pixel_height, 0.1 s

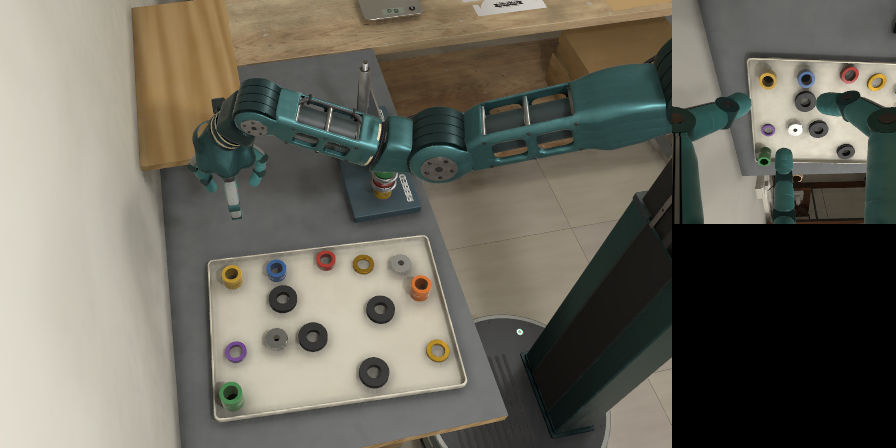R -162 871 655, 1 100 1, 94 -1 -33, 66, tips 0 -42 152, 36 21 152, -36 21 153. Base. Camera 1124, 1 83 56, 100 -2 0

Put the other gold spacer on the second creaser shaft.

R217205254499492501499t500500500i500500500m500500500 B500500500
